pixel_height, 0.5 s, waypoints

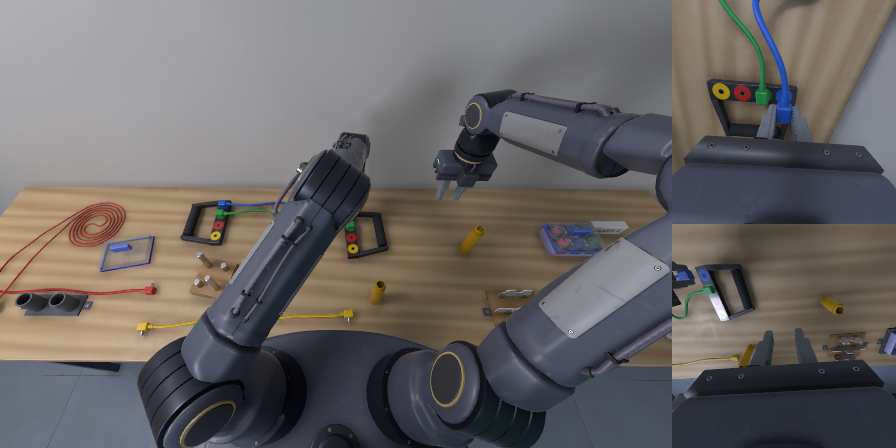R 270 522 426, -1 100 0, 100 1 -2, 30. L 41 689 527, 0 100 0, -9 0 100, 21. Base. Camera 785, 0 84 55, 100 0 0

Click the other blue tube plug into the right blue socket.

L348208068500500500479 B500500500
